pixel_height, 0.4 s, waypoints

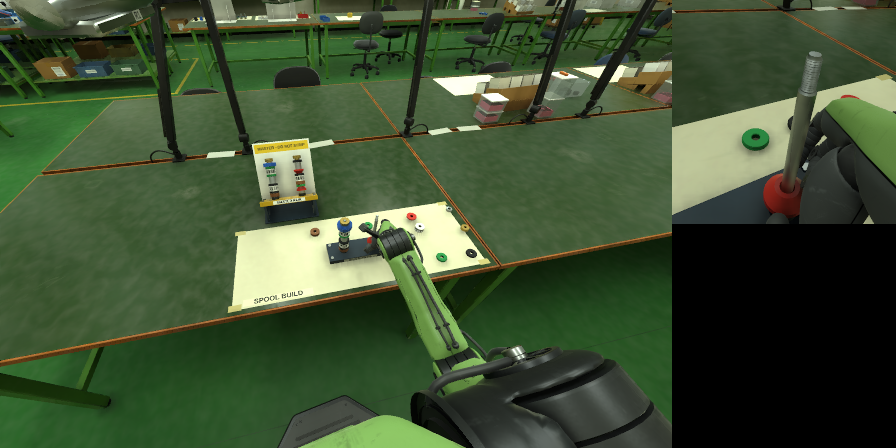R 117 626 491, -36 90 25, 56 0 83, 27, tips 16 17 107, 16 76 108, 7 43 74, -10 40 66. Base. Head -18 48. Camera 663, 0 74 67, 100 0 0

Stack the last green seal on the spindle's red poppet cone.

R382239060498514501499t500501500i500500500m500500500r500500500 B500500500 E501499
